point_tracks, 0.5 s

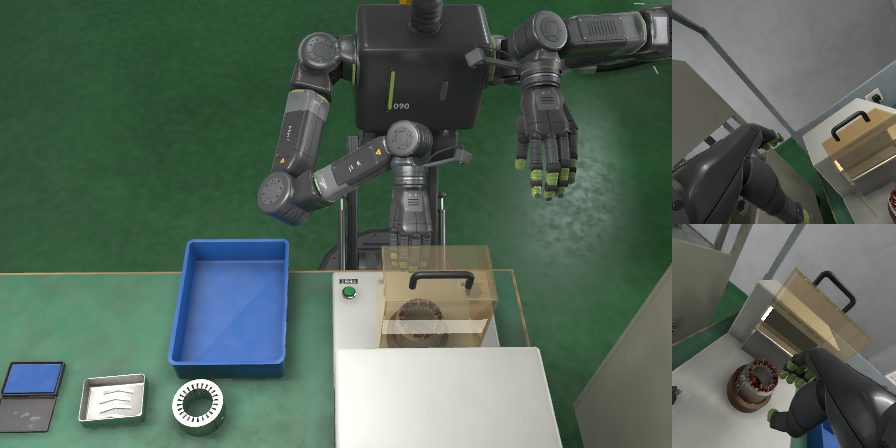R 153 61 1249, -1 78 62, 2 62 -78, 46, tips 15 16 124, 21 77 125, 4 78 125, -12 78 122, -28 80 109. L 308 -75 1032, 0 90 44, -2 -44 90, 96, tips 15 12 123, 21 -104 125, 4 -106 125, -13 -107 121, -27 -103 103. Camera 1178, 1 -63 -78
0: (420.1, 204.9, 1.174)
1: (412.7, 243.5, 1.274)
2: (416.6, 266.3, 1.223)
3: (0.015, 0.016, 0.124)
4: (0.021, 0.077, 0.125)
5: (0.004, 0.078, 0.125)
6: (-0.012, 0.078, 0.122)
7: (-0.028, 0.080, 0.109)
10: (539.8, 101.6, 0.979)
11: (519.1, 162.6, 1.084)
12: (540.2, 190.0, 0.980)
13: (0.015, 0.012, 0.123)
14: (0.021, -0.104, 0.125)
15: (0.004, -0.106, 0.125)
16: (-0.013, -0.107, 0.121)
17: (-0.027, -0.103, 0.103)

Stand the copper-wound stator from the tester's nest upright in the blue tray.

0: (429.5, 255.6, 1.138)
1: (420.4, 285.4, 1.246)
2: (424.5, 313.0, 1.198)
5: (0.004, 0.077, 0.125)
7: (-0.028, 0.079, 0.109)
10: (540.0, 101.9, 0.979)
11: (519.3, 162.9, 1.084)
12: (540.4, 190.3, 0.980)
13: (0.015, 0.013, 0.123)
14: (0.021, -0.106, 0.125)
17: (-0.028, -0.105, 0.102)
